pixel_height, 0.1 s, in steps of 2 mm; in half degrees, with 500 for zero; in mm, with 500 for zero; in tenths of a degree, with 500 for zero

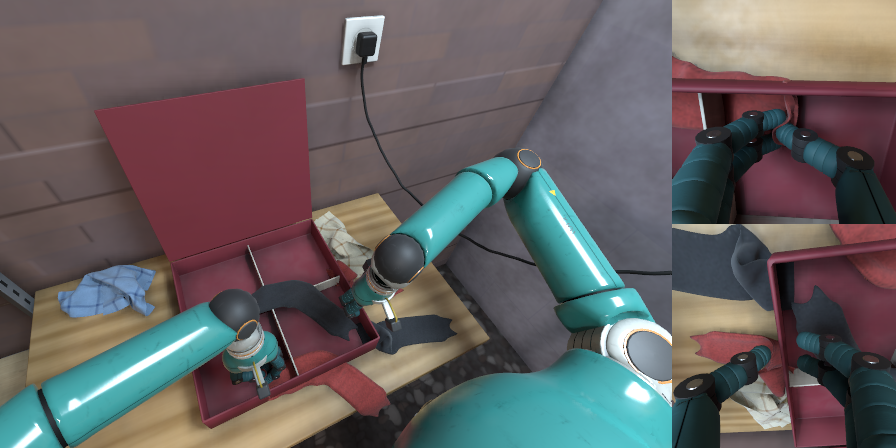R 108 617 320, -7 98 19, -92 1 -39, 22, tips 0 -20 145, 12 19 147, -12 19 147. L -87 674 191, 9 99 -5, -91 6 -41, 0, tips 0 2 141, 12 -6 146, -12 -8 146. Base. Camera 1447, 6 75 65, 100 -8 0

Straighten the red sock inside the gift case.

R349304415494497510495t500503500i500496499m500496499 L261373386t500479486i500523487m500523487 B500500500
